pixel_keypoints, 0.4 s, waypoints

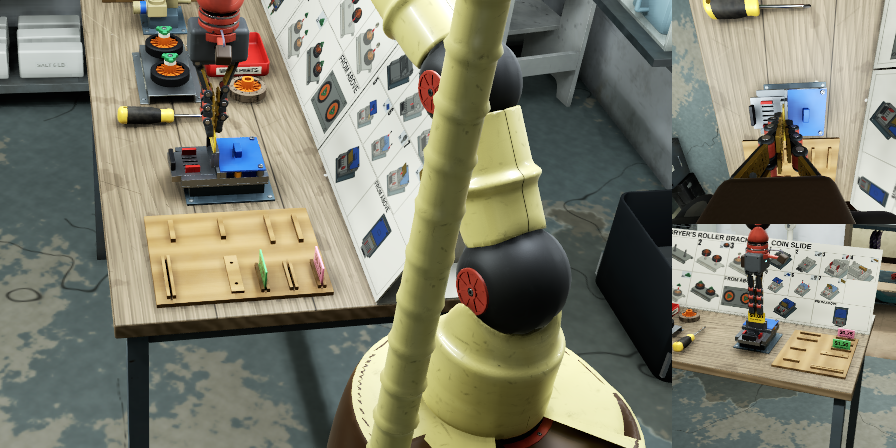R -202 -170 1848, -11 80 59, 97 -5 24, 2. Base. Camera 1113, 10 -80 -60

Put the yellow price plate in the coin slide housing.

R381255502372352503383351502
